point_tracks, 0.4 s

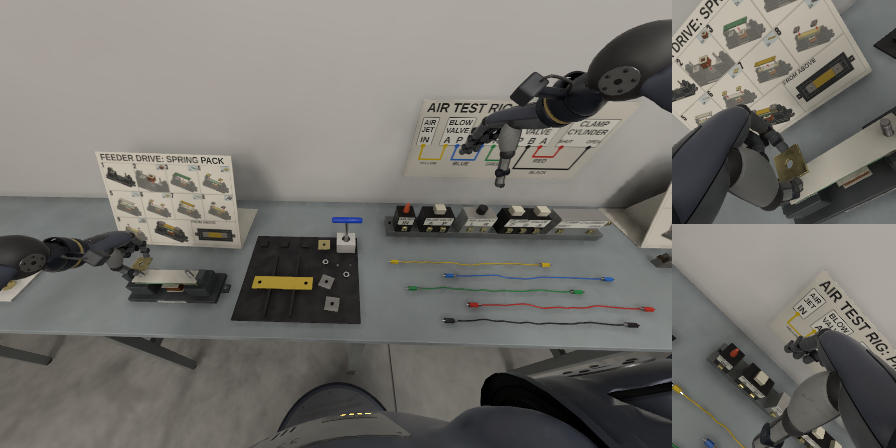R 301 -124 462, 0 67 75, -18 -73 65, 96, tips 15 -12 123, 21 106 124, 4 106 125, -13 107 122, -28 104 102. L -507 99 580, -1 64 77, -3 77 -64, 21, tips 15 -22 124, 15 -69 125, 7 -45 63, -10 -42 56, -22 -42 51. Base. Camera 620, 0 -66 -75
0: (515.8, 100.5, 0.372)
1: (499.3, 180.1, 0.424)
2: (465.1, 148.4, 0.500)
3: (0.015, -0.012, 0.123)
4: (0.021, 0.106, 0.124)
5: (0.004, 0.106, 0.125)
6: (-0.013, 0.107, 0.122)
7: (-0.028, 0.104, 0.102)
10: (102.6, 233.2, 0.488)
11: (134.4, 268.2, 0.567)
12: (143.7, 254.4, 0.593)
13: (0.015, -0.022, 0.124)
14: (0.015, -0.069, 0.125)
15: (0.007, -0.045, 0.063)
16: (-0.010, -0.042, 0.056)
17: (-0.022, -0.042, 0.051)
base: (0.000, 0.000, 0.000)

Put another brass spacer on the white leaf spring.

0: (515.7, 100.5, 0.373)
1: (499.2, 180.0, 0.424)
2: (465.1, 148.4, 0.500)
10: (93.4, 238.0, 0.489)
11: (128.1, 269.6, 0.574)
12: (134.0, 260.9, 0.590)
13: (0.016, -0.035, 0.122)
14: (0.016, -0.057, 0.122)
16: (-0.010, -0.041, 0.057)
17: (-0.021, -0.042, 0.051)
